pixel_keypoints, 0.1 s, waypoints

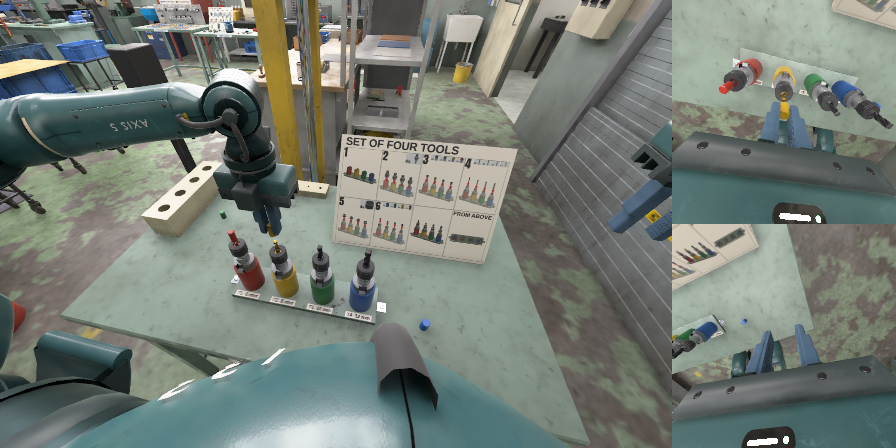R 391 2 302, 0 70 72, 95 23 -23, 31. L -118 4 427, 0 70 72, 98 15 -14, 12. Base. Head 12 46. Camera 1322, 0 -70 -72

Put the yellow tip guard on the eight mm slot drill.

R891364498 L419419513441505511428502509 B500500500 E495497
